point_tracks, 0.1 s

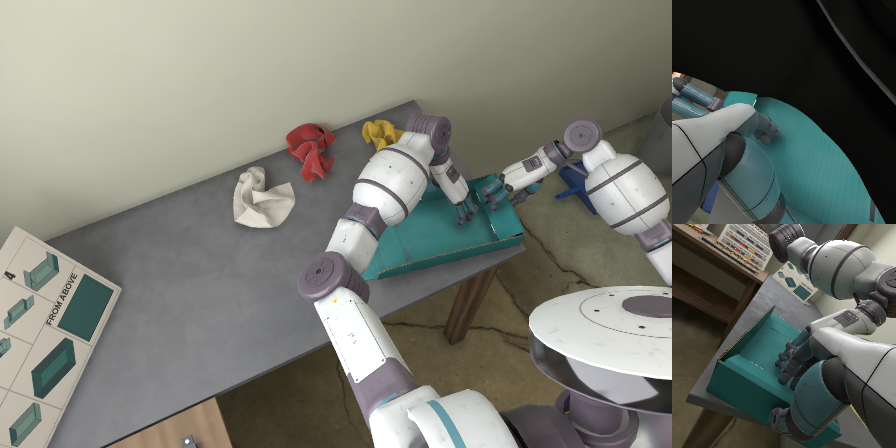R 440 -55 1429, -17 55 82, -95 11 -28, 38, tips 22 32 153, 30 88 154, 6 91 154. L 269 -48 1458, -15 41 90, -84 -53 10, 119, tips 22 19 148, 30 -137 150, 5 -137 151. Base. Camera 2007, -4 -52 -85
0: (524.0, 173.3, 1.331)
1: (512.8, 200.9, 1.437)
2: (493.6, 203.1, 1.421)
3: (0.022, 0.032, 0.153)
4: (0.030, 0.088, 0.154)
5: (0.006, 0.091, 0.154)
10: (451.2, 183.7, 1.350)
11: (413.7, 191.3, 1.465)
12: (458.4, 218.9, 1.450)
13: (0.022, 0.019, 0.148)
14: (0.030, -0.137, 0.150)
15: (0.005, -0.137, 0.151)
base: (0.000, 0.000, 0.000)

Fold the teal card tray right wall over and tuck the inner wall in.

0: (521.3, 174.3, 1.336)
1: (512.8, 201.5, 1.441)
2: (494.0, 204.4, 1.429)
3: (0.022, 0.033, 0.152)
4: (0.030, 0.087, 0.154)
5: (0.006, 0.090, 0.154)
10: (451.3, 186.2, 1.358)
11: (412.4, 192.8, 1.470)
12: (456.6, 220.4, 1.461)
13: (0.025, 0.018, 0.149)
14: (0.030, -0.136, 0.150)
15: (0.004, -0.131, 0.153)
